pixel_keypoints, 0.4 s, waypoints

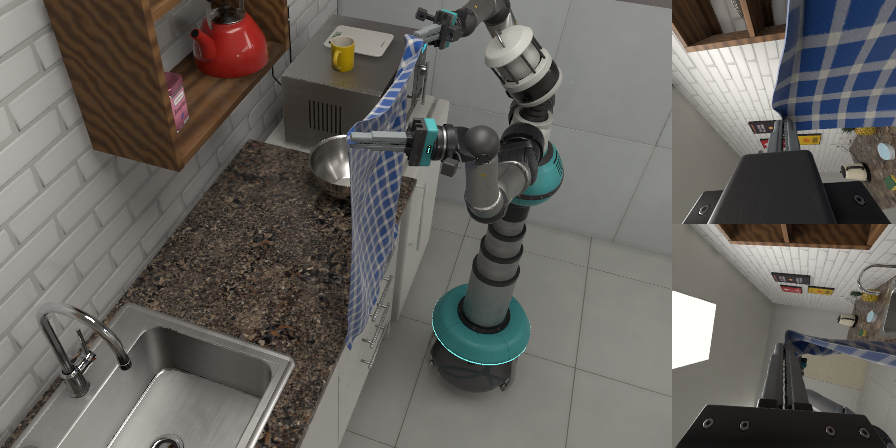R 183 -414 1378, -58 38 -72, -16 82 56, 2. L 37 -149 1107, -99 -2 -12, -9 72 68, 2. Camera 2241, 0 -72 -70

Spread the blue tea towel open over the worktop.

R605209500582216501580226499 L585377500519379498521368502
